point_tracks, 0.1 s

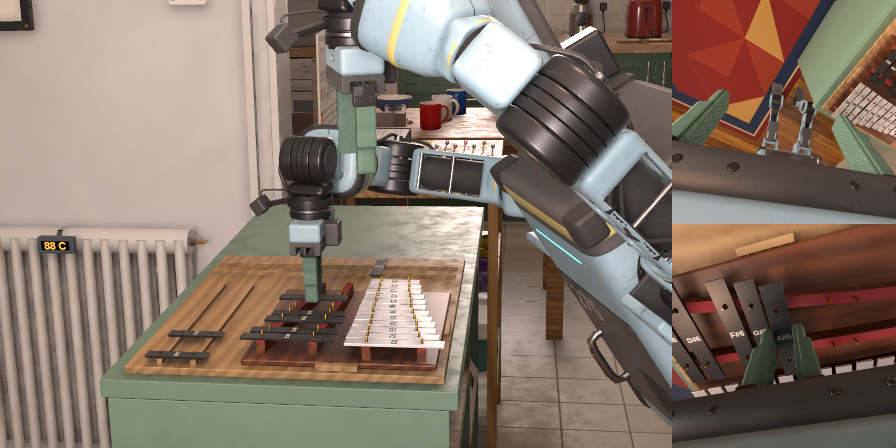R -35 104 1730, 3 97 25, 16 -25 95, 19. L 23 -81 1259, 3 97 25, -15 -24 96, 110. Base. Camera 600, -3 -97 -25
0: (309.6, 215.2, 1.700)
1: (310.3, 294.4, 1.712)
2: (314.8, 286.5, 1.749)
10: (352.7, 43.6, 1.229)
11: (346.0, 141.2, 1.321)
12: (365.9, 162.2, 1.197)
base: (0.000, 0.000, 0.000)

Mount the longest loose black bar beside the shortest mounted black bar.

0: (310.0, 217.2, 1.700)
1: (311.8, 294.5, 1.720)
2: (314.1, 290.4, 1.740)
10: (352.8, 43.8, 1.229)
11: (346.1, 141.4, 1.321)
12: (365.9, 162.4, 1.197)
